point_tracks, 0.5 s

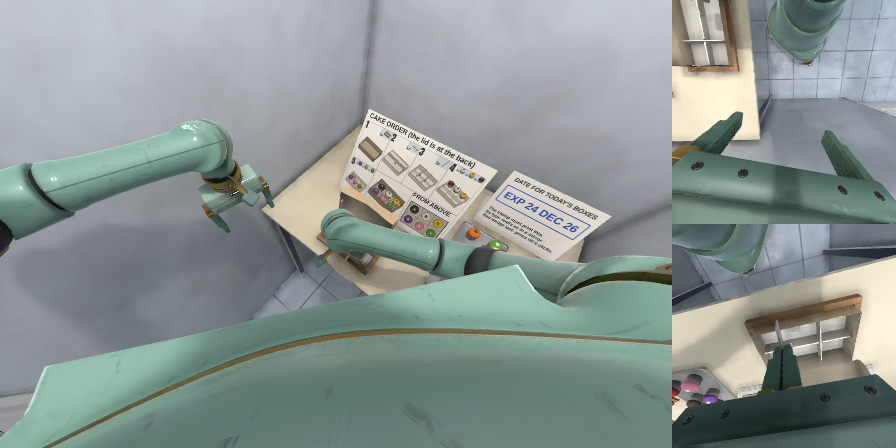R 50 73 666, 19 28 94, -77 -55 32, 1. L -216 -23 554, 3 52 85, -80 52 -29, 110. Base. Camera 720, 0 -48 -88
0: (346.3, 238.9, 0.553)
1: (354.8, 249.7, 0.663)
2: (349.2, 245.5, 0.669)
10: (226.1, 180.4, 0.452)
11: (222.8, 227.3, 0.536)
12: (270.9, 200.6, 0.573)
base: (0.000, 0.000, 0.000)

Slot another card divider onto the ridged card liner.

0: (343.5, 236.8, 0.557)
1: (352.0, 247.6, 0.667)
2: (346.7, 243.6, 0.674)
10: (226.3, 180.4, 0.452)
11: (222.9, 227.4, 0.535)
12: (271.1, 200.7, 0.573)
